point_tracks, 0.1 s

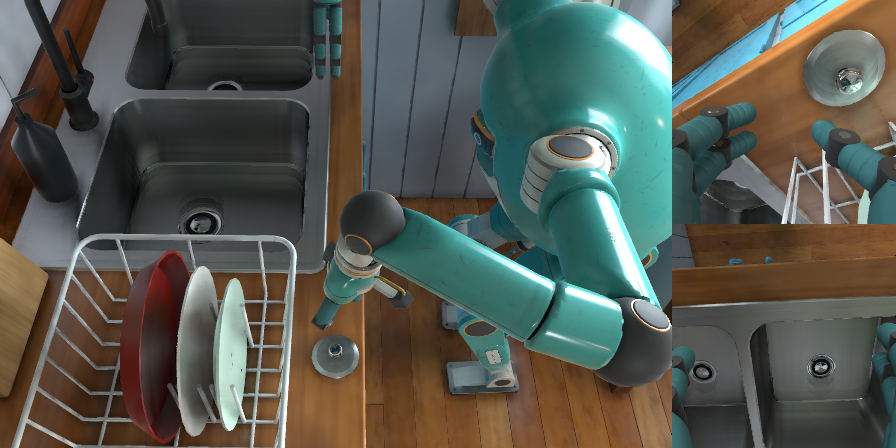R -11 -298 1041, 0 60 80, -2 80 -60, 126, tips 0 -75 146, 12 74 147, -12 74 147. L 4 114 911, -15 49 86, -57 67 -48, 39, tips 0 28 146, 12 -28 147, -12 -28 147. Camera 1775, 0 -60 -80
0: (327.0, -29.2, 0.944)
1: (329.2, 11.1, 1.084)
2: (326.9, 68.3, 0.997)
3: (0.000, -0.075, 0.146)
4: (0.012, 0.074, 0.147)
5: (-0.012, 0.074, 0.147)
10: (352.9, 266.6, 0.808)
11: (325.9, 318.7, 0.897)
12: (349.4, 288.3, 0.926)
13: (0.000, 0.028, 0.146)
14: (0.012, -0.028, 0.147)
15: (-0.012, -0.028, 0.147)

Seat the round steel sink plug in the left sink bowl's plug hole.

0: (327.0, -29.1, 0.944)
1: (329.1, 11.2, 1.084)
2: (326.9, 68.4, 0.997)
10: (346.5, 288.0, 0.787)
11: (323.1, 345.8, 0.870)
12: (342.4, 310.5, 0.903)
13: (0.000, 0.029, 0.146)
